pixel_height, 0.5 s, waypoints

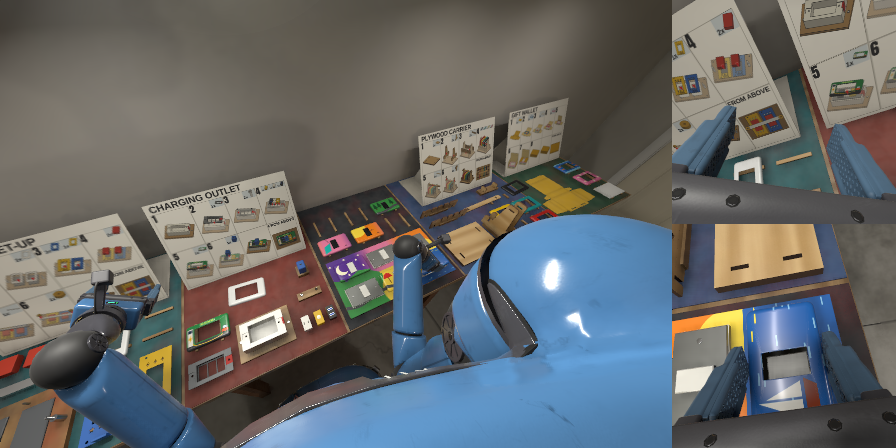R 338 684 413, 62 73 29, 42 0 -91, 69. L -487 508 223, -42 55 73, 85 51 11, 86. Base. Camera 728, 0 77 64, 100 0 0

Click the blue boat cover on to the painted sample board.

R429261025500500500487 L130288220 B500500500
